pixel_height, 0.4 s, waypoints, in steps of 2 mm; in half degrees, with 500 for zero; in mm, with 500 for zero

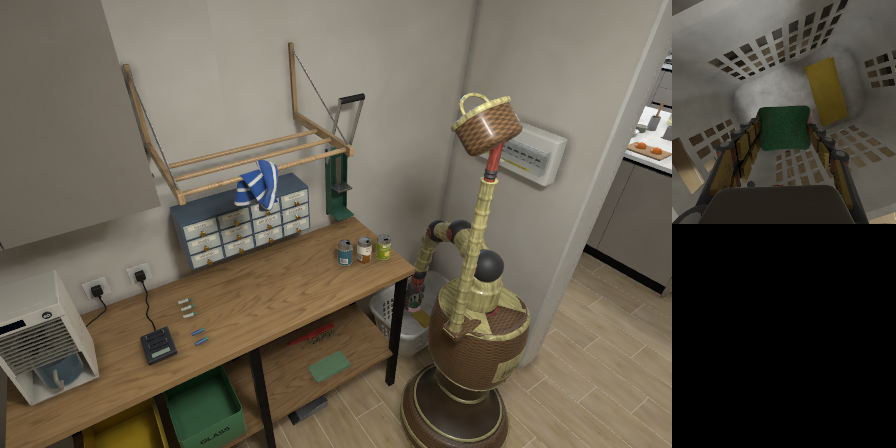R 462 1856 1795, -2 100 8, 97 0 25, 71. Camera 2130, 0 57 82, 100 0 0

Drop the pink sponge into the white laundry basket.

R411309111502500500498
